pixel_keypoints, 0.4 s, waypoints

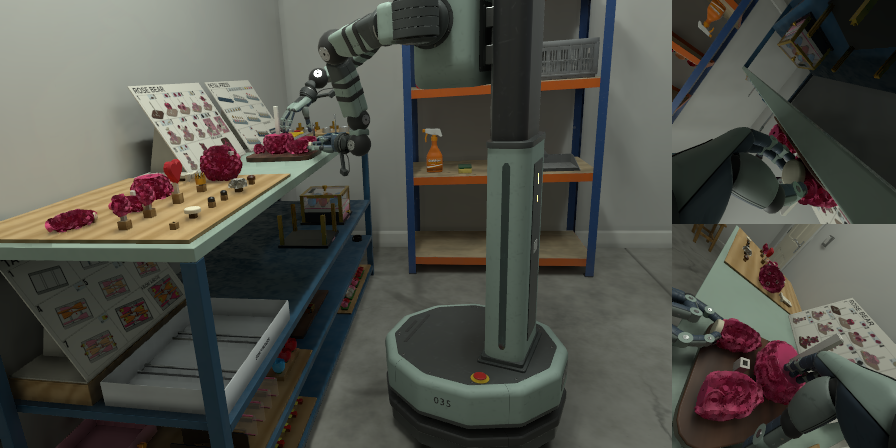R -131 -326 1713, -1 97 23, -78 14 -61, 81, tips 13 -10 103, 18 89 104, 3 91 105, -11 90 102. L -78 -252 1616, -97 1 24, -23 29 -93, 24, tips 12 -20 104, 19 -56 105, 5 -56 105, -9 -36 47. Base. Camera 1026, -7 -96 -28

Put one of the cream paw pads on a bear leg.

R461309501473361501450363501t500500500i500500500m501495502r500500500 L510382500474385504475383496t502473490i499513495m499514495r500500500 B500500500
